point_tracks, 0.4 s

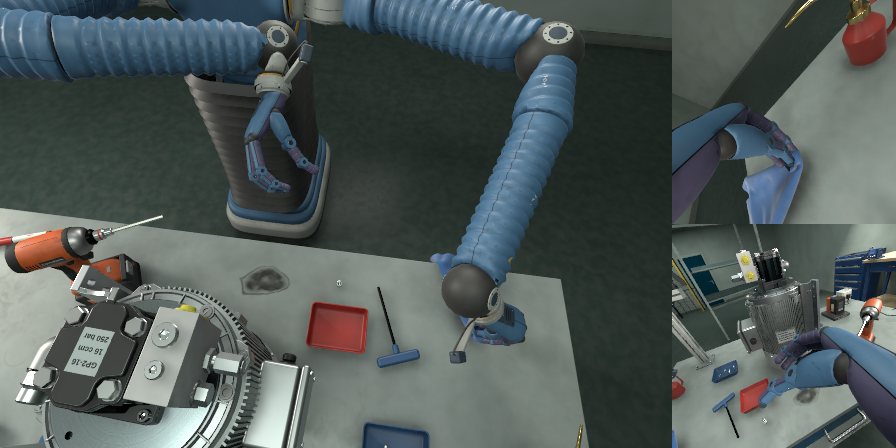R -69 -87 646, 52 82 22, -76 57 -31, 50, tips 15 9 144, 23 74 142, 6 74 142, -10 75 137. L 305 237 747, -1 47 88, -98 -19 8, 0, tips 6 -38 142, 18 -45 143, 7 -50 147, -10 -42 138. Camera 837, 1 -47 -88
0: (258.9, 115.9, 0.620)
1: (312.1, 164.9, 0.657)
2: (281.1, 185.4, 0.635)
3: (0.015, 0.009, 0.144)
4: (0.023, 0.074, 0.142)
5: (0.006, 0.074, 0.142)
6: (-0.010, 0.075, 0.137)
10: (506.5, 324.1, 0.641)
11: (476.5, 335.6, 0.748)
12: (486.2, 337.6, 0.746)
13: (0.006, -0.038, 0.142)
14: (0.018, -0.045, 0.143)
15: (0.007, -0.050, 0.147)
16: (-0.010, -0.042, 0.138)

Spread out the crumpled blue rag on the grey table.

0: (258.8, 115.3, 0.619)
1: (312.1, 164.4, 0.656)
2: (281.1, 184.9, 0.634)
10: (502.2, 336.9, 0.642)
11: (472.9, 346.7, 0.748)
12: (482.6, 348.8, 0.747)
13: (0.018, -0.069, 0.136)
14: (0.018, -0.028, 0.134)
15: (0.005, -0.033, 0.137)
16: (-0.010, -0.043, 0.138)
